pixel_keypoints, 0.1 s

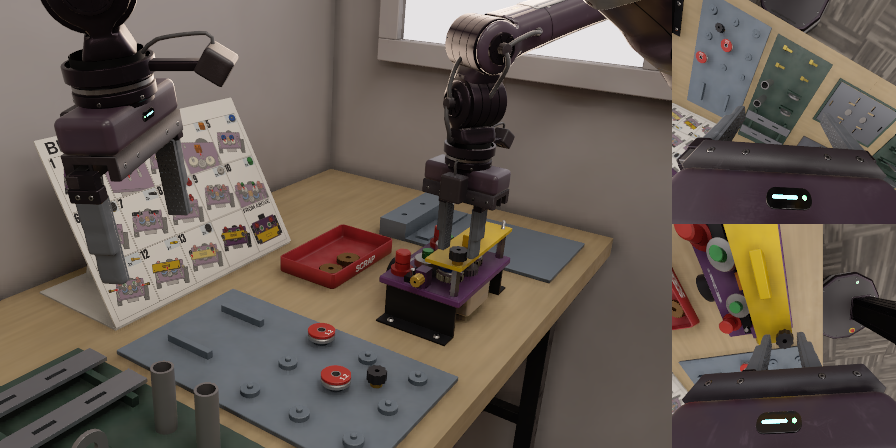R 177 30 996, -3 93 38, 78 26 -57, 36. L -162 7 597, 8 88 46, -23 46 -86, 110. Base. Camera 541, 3 -93 -38

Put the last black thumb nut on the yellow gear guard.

R627395482600509482635524484 L283310500
